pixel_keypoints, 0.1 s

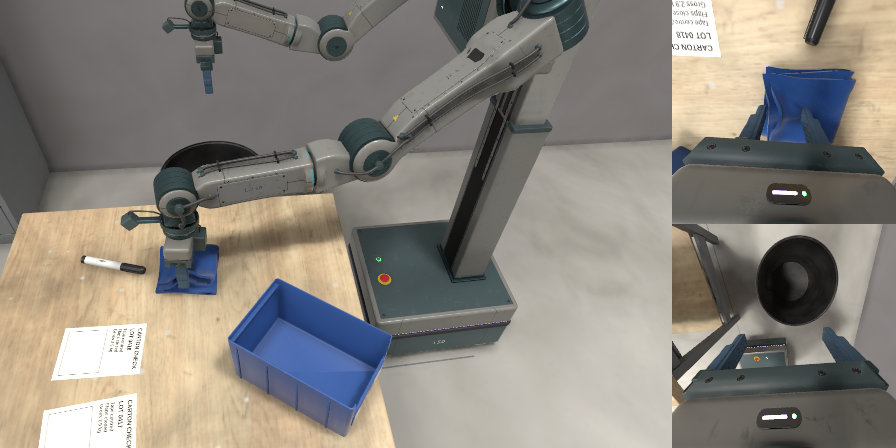R -356 -410 1396, -7 68 73, -17 -73 66, 110. L -304 96 1012, -12 72 68, -8 -69 72, 50. Camera 1660, 8 -68 -73

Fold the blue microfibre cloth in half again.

R368219500373299500373262500 L344507497352550497348590497
